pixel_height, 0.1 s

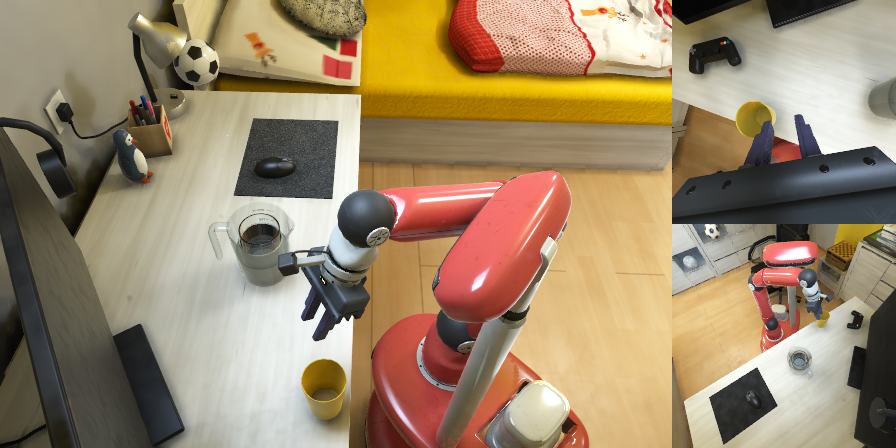R -39 707 401, -34 92 -18, -48 0 88, 30. Camera 877, -1 76 65, 100 1 0

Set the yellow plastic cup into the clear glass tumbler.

R325349153500488499500
